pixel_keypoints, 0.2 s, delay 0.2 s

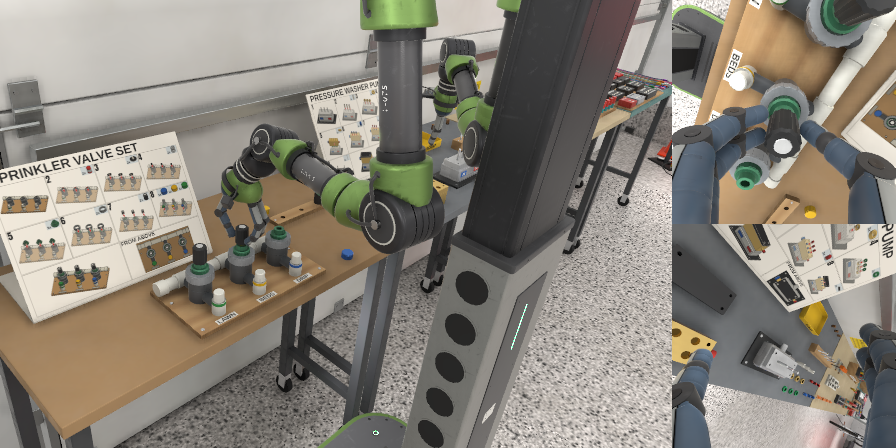R 274 -310 1638, -15 25 96, 0 -97 25, 126, tips 0 -75 146, 12 74 147, -12 74 147. L -205 21 1231, -9 86 50, -93 -25 25, 29, tips 0 23 145, 12 -22 146, -12 -23 147. Camera 792, 11 -86 -50

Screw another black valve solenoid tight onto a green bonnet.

R607311500594374500592305500i500500500m500500500 L406438500391517483418507518t500507500i500493500m500493500
